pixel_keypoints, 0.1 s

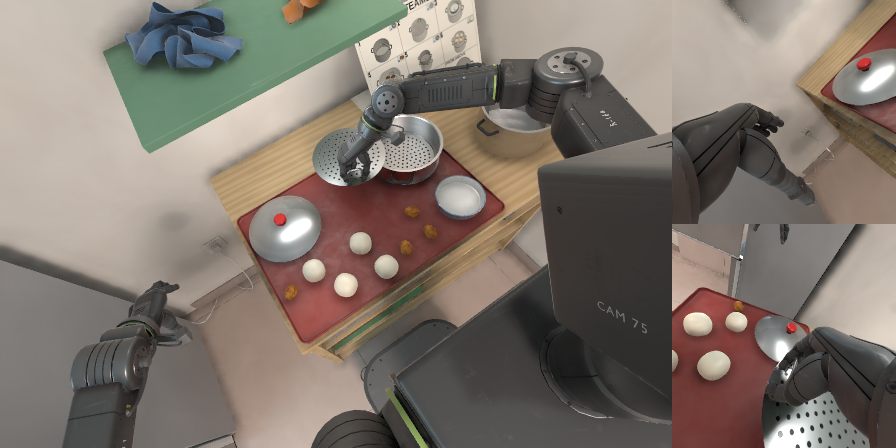R 49 -111 768, 18 64 75, -97 24 2, 13, tips 14 21 105, 13 57 105, 6 36 60, -9 34 54, -18 33 49. L -310 170 620, 9 37 92, 42 83 -38, 81, tips 13 10 103, 18 -89 104, 3 -90 105, -11 -90 102, -24 -88 86. Base. Camera 793, -13 -45 -89

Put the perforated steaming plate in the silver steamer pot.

R526353490533418488522418492t498500500i500498500m500500500r500500500l501500500 L302614500349663500337593500 B500500500
